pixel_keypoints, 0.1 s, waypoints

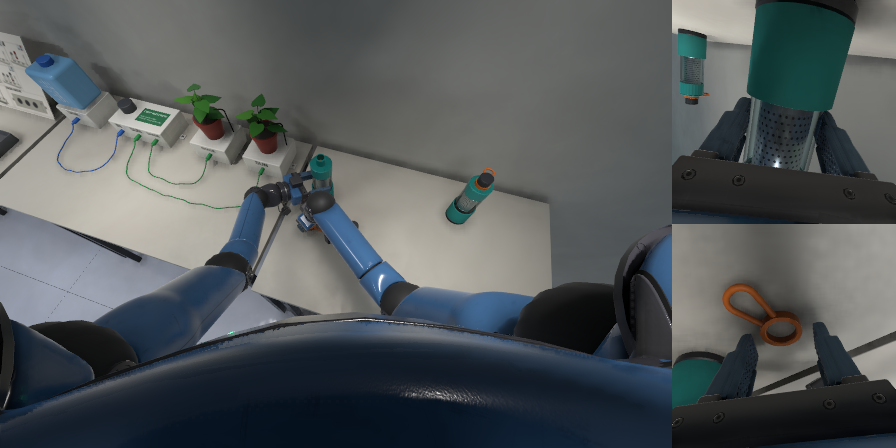R -92 -7 920, -23 20 95, -73 62 -30, 58. L -48 -143 913, 88 -30 38, -45 -80 40, 66. Base. Camera 850, 0 -45 -90

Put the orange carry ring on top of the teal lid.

R478483510481485509464506509 L452449499481424498489448503 B500500501
